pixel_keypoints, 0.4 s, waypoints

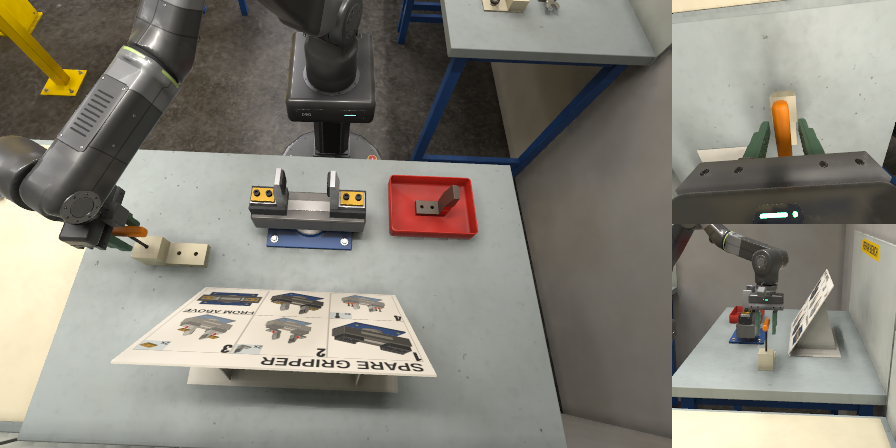R -403 20 620, -2 39 92, 4 -92 39, 40. Camera 719, 2 -39 -92

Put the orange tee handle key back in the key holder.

R217419347264512362280442389
